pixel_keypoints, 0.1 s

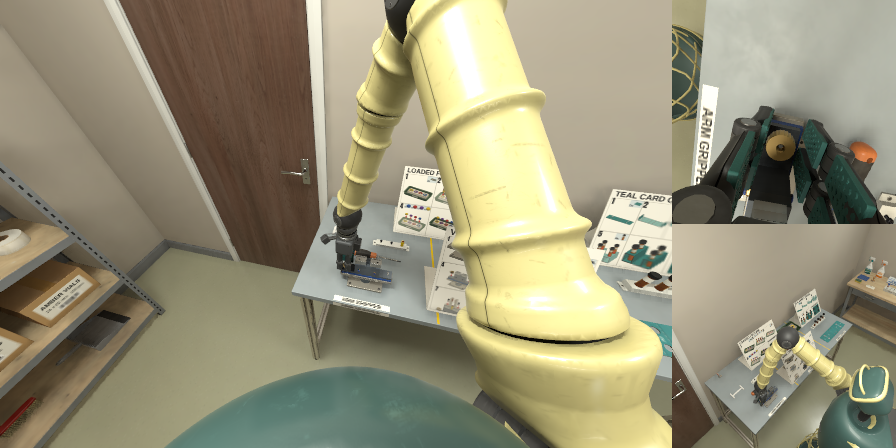R 35 140 824, 0 72 69, 29 -66 69, 32. Camera 749, 0 -73 -68

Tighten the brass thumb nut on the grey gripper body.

R510523498510564498510547500
